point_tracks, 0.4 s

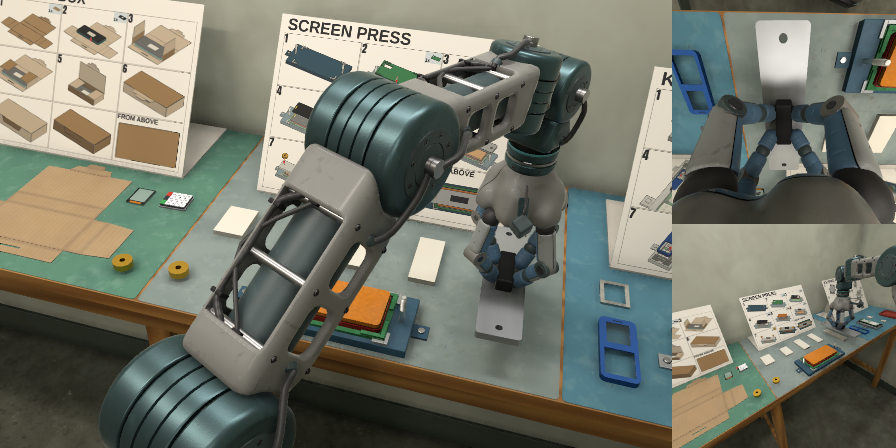R 227 56 877, -2 80 60, -49 -53 69, 31, tips 0 -26 155, 24 0 154, 0 24 155, -25 0 155. Camera 647, 2 -80 -60
0: (522.4, 189.8, 0.805)
1: (518.7, 275.9, 0.859)
2: (493.1, 254.0, 0.894)
3: (0.000, -0.026, 0.155)
4: (0.024, 0.000, 0.154)
5: (0.000, 0.024, 0.155)
6: (-0.025, 0.000, 0.155)

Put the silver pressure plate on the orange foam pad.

0: (515.6, 173.6, 0.790)
1: (506.3, 259.4, 0.848)
2: (491.5, 243.0, 0.875)
3: (0.000, -0.013, 0.149)
4: (0.003, 0.000, 0.143)
5: (0.000, 0.002, 0.143)
6: (-0.002, 0.000, 0.143)
